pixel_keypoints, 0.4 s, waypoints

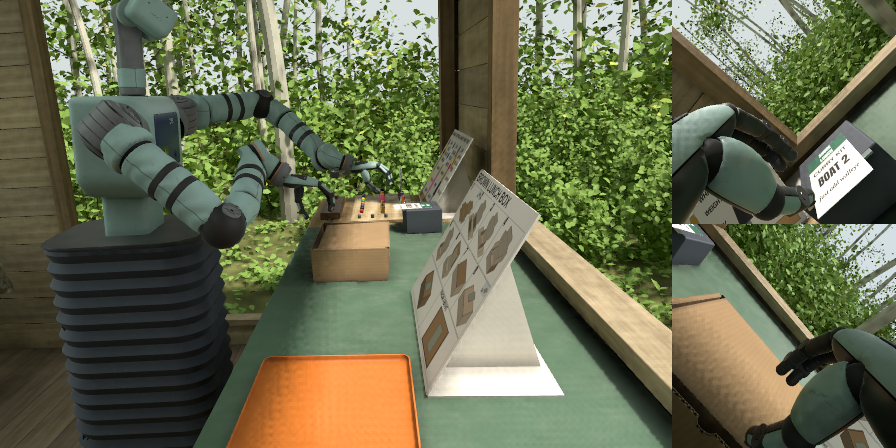R -46 -33 1360, 33 92 23, 94 -33 -5, 50, tips 12 8 104, 18 71 105, 3 71 105. L 147 -117 1689, 58 80 18, -82 55 18, 26, tips 13 -20 105, 18 -58 106, 4 -59 105. Base. Camera 434, -6 -97 -24

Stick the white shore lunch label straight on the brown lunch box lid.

R465412500469485500493473500t500500500i499499500m500500500 L514435507541477503551456501t500500500i500500500 B500500500
